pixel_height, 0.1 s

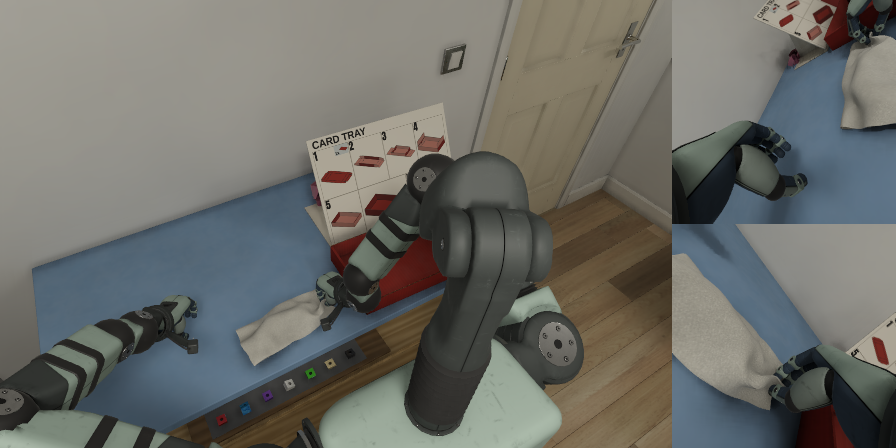R -22 885 623, -9 99 13, -53 -16 83, 1, tips 13 34 103, 19 48 105, 3 49 105, -11 43 102. L -310 817 513, 2 99 12, -7 12 -99, 35, tips 13 -17 104, 17 -64 105, 3 -65 105, -10 -66 102. Base. Camera 911, 0 71 71, 100 0 0

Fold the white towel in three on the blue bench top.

R327303020497500498499t502520490i498487495m500493497r500500500 L192325096498495501502t500503500i500501500m500500500r500500500 B500500500
